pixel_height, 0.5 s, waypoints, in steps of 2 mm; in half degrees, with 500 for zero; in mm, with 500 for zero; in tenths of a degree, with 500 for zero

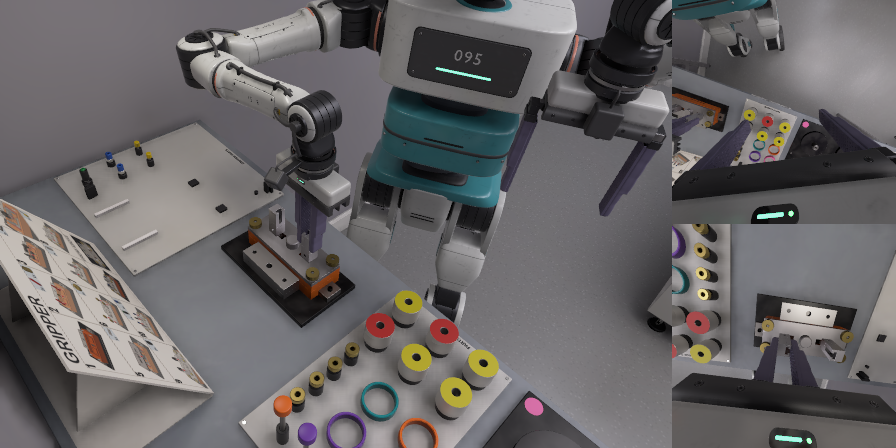R 3 648 605, 1 100 1, -69 0 72, 21. L 349 439 526, 0 100 0, 96 0 -29, 128. Base. Camera 1613, 5 71 71, 100 -8 0

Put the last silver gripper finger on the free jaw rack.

R308241479500500500510 L555192587 B499500500
